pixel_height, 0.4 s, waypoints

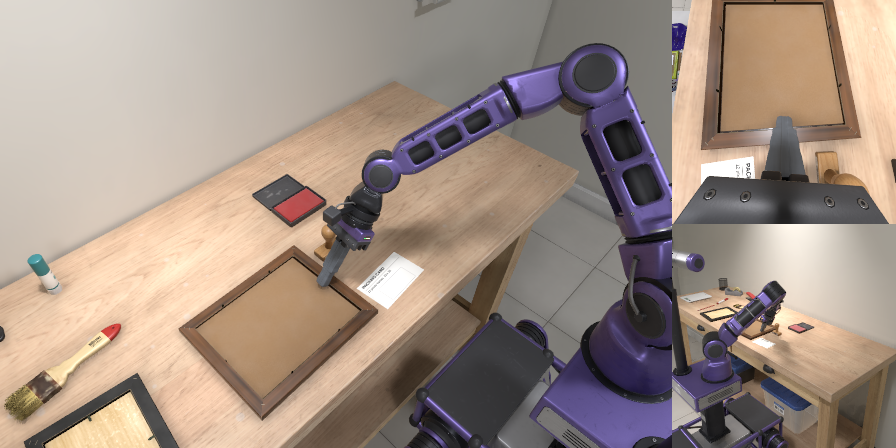R -22 753 586, -43 84 -33, -61 0 79, 0. Camera 780, 0 72 70, 100 0 0

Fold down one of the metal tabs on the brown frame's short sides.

R327278021500500498501
